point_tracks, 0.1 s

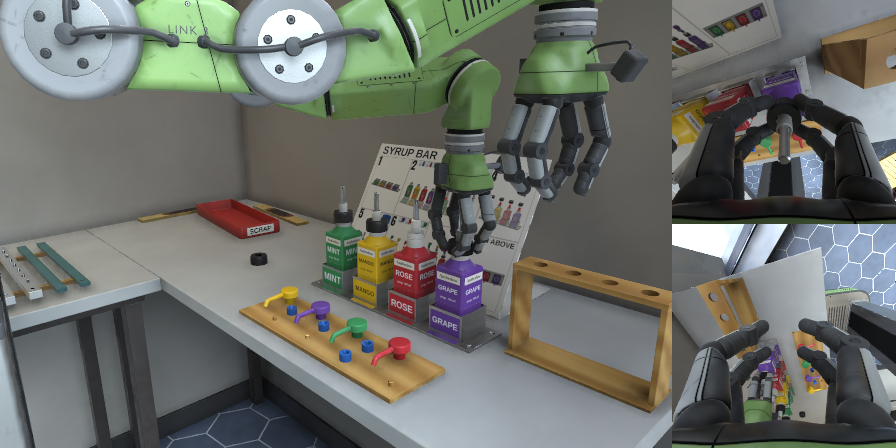R 239 -45 590, 3 96 27, -89 15 -43, 32, tips 18 -24 146, 18 24 146, -18 24 146, -18 -24 147. L 199 33 858, 2 96 27, 39 24 -89, 20, tips 21 17 146, 18 -19 146, -18 -17 145, -18 18 146. Base. Camera 1220, -3 -96 -27
0: (560.3, 69.5, 0.558)
1: (567.9, 179.8, 0.601)
2: (534.4, 185.2, 0.579)
3: (0.018, -0.024, 0.146)
4: (0.018, 0.024, 0.146)
5: (-0.018, 0.024, 0.146)
6: (-0.018, -0.024, 0.147)
10: (462.1, 169.3, 0.825)
11: (466.6, 246.8, 0.840)
12: (451.7, 239.9, 0.875)
13: (0.021, 0.017, 0.146)
14: (0.018, -0.019, 0.146)
15: (-0.018, -0.017, 0.145)
16: (-0.018, 0.018, 0.146)
base: (0.000, 0.000, 0.000)

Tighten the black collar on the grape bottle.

0: (560.5, 69.7, 0.559)
1: (568.2, 180.0, 0.602)
2: (534.5, 185.4, 0.579)
4: (0.018, 0.025, 0.146)
5: (-0.018, 0.023, 0.146)
10: (462.2, 169.9, 0.826)
11: (467.4, 247.7, 0.839)
12: (451.0, 240.1, 0.878)
13: (0.020, 0.020, 0.146)
14: (0.018, -0.022, 0.146)
15: (-0.018, -0.020, 0.146)
16: (-0.018, 0.021, 0.146)
